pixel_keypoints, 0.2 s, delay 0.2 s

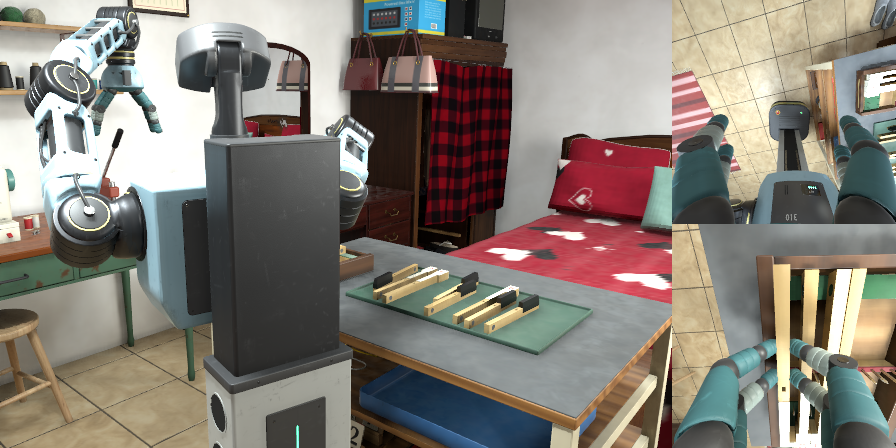R -89 54 1727, 1 97 25, 71 17 -68, 7, tips 19 -12 131, 19 11 131, -19 11 131, -19 -12 131. L -464 -212 1300, 0 97 23, 83 -12 54, 112, tips 19 66 131, 19 -66 131, -19 -66 131, -19 66 131. Base. Camera 520, 0 -97 -23

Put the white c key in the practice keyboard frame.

R468467500467525498471528502t500511495i500480489m500481491r500519491 L286272500320354500259357500 B500500500
